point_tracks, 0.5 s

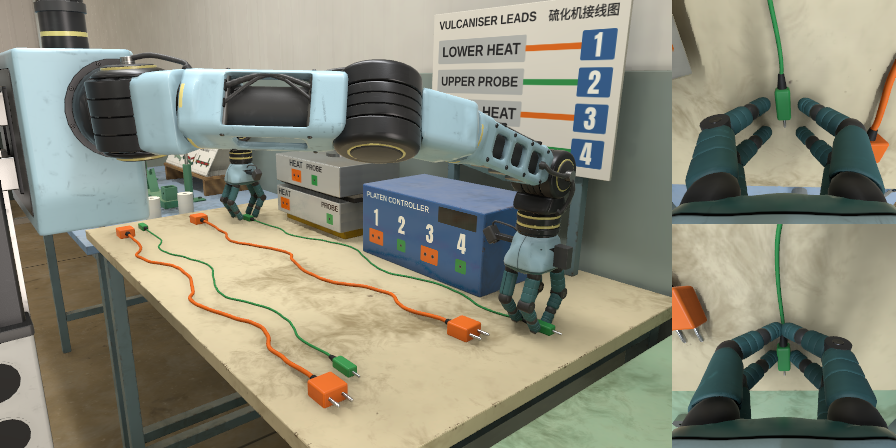R 292 140 817, 2 96 27, 80 -17 57, 0, tips 19 -8 129, 19 5 128, -19 13 131, -19 -14 131. L -244 -31 1442, 1 96 27, -79 18 -59, 27, tips 19 22 131, 19 -22 131, -19 -22 132, -19 22 131. Base. Camera 375, -1 -96 -27
0: (535.5, 239.8, 0.784)
1: (524.9, 317.6, 0.811)
2: (532.9, 314.0, 0.822)
3: (0.019, -0.008, 0.129)
4: (0.019, 0.005, 0.128)
5: (-0.019, 0.013, 0.131)
6: (-0.019, -0.014, 0.131)
10: (240.5, 166.7, 1.409)
11: (235.3, 212.8, 1.428)
12: (251.1, 209.9, 1.456)
13: (0.019, 0.022, 0.131)
14: (0.019, -0.022, 0.131)
15: (-0.019, -0.022, 0.132)
16: (-0.019, 0.022, 0.131)
base: (0.000, 0.000, 0.000)

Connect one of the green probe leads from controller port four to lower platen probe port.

0: (535.6, 240.4, 0.784)
1: (524.9, 318.1, 0.811)
2: (532.9, 314.5, 0.822)
3: (0.019, -0.005, 0.128)
4: (0.019, 0.002, 0.127)
5: (-0.019, 0.001, 0.126)
6: (-0.019, -0.001, 0.126)
10: (247.7, 169.1, 1.385)
11: (242.8, 216.2, 1.402)
12: (258.2, 212.7, 1.433)
16: (-0.019, 0.023, 0.132)
